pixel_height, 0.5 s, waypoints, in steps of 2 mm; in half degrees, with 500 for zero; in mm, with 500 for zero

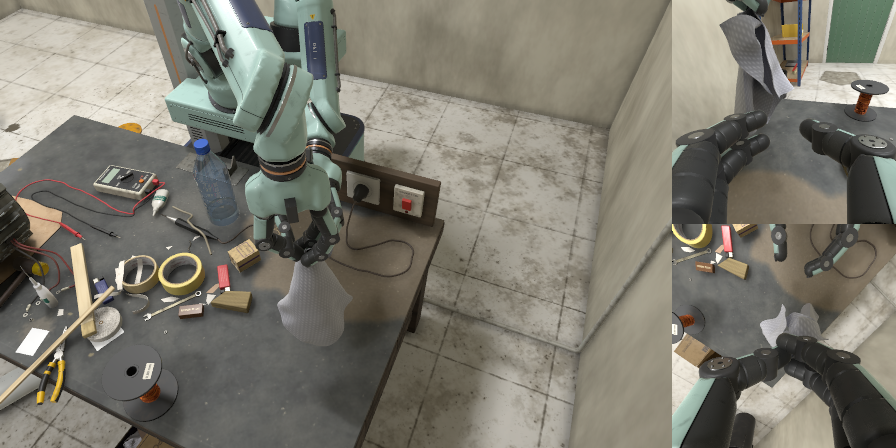R -85 592 462, 0 100 0, 98 0 18, 0, tips 0 -3 172, 15 0 176, -15 11 174. L -93 720 595, -13 31 -94, -99 0 14, 36, tips 0 30 176, 15 -28 178, -15 -28 178. Camera 1305, -3 75 66, 100 4 0

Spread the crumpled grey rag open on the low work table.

R298250357500500500500t500519489i500480489m500487494 L304237293500500500501t500500500i500500501m500500500
